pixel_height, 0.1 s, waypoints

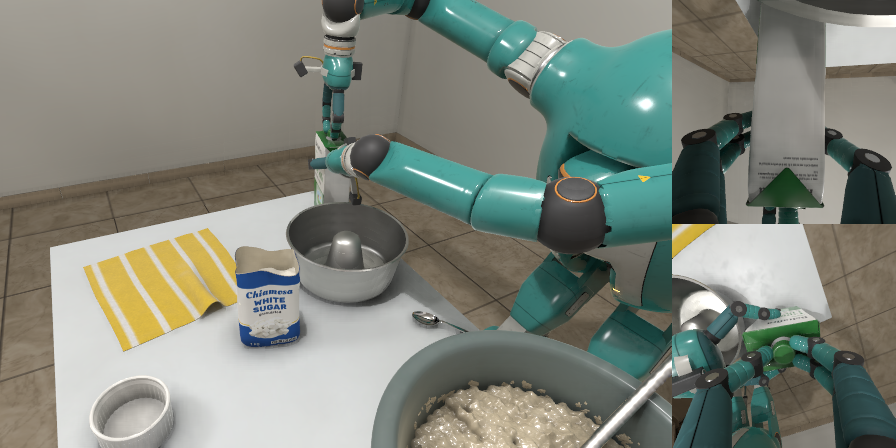R 12 318 860, -2 100 1, -13 -1 99, 19, tips 0 -20 145, 12 14 146, -12 17 145. L 20 390 849, -23 45 86, -96 1 -26, 54, tips 0 38 145, 12 -33 146, -12 -33 146. Camera 531, 3 54 84, 100 -6 0

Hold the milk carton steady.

R331128211500572500486t500508497i500495498m500495498 L335162141500501500485t500475494i500519495m500520495
